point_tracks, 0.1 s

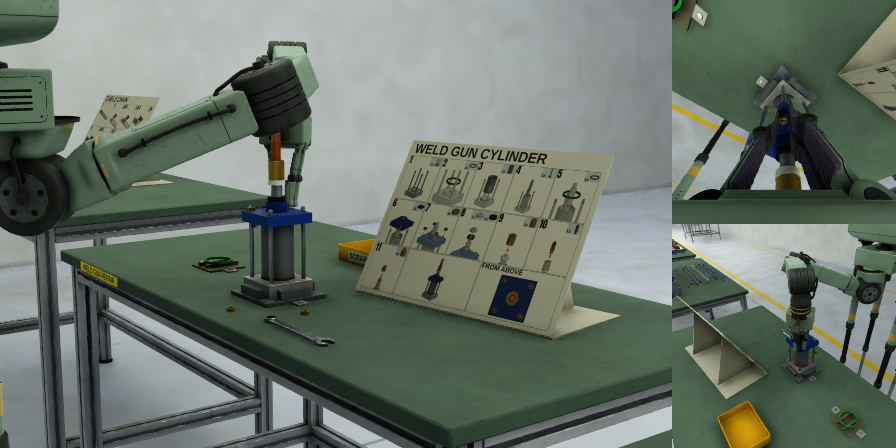R -93 -48 1727, -2 100 2, 96 3 -26, 13. Base. Camera 408, 0 -99 -17
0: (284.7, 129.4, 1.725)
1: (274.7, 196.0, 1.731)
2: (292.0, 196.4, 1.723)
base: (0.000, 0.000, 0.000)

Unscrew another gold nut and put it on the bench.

0: (283.5, 129.4, 1.725)
1: (273.9, 196.0, 1.726)
2: (290.5, 196.4, 1.728)
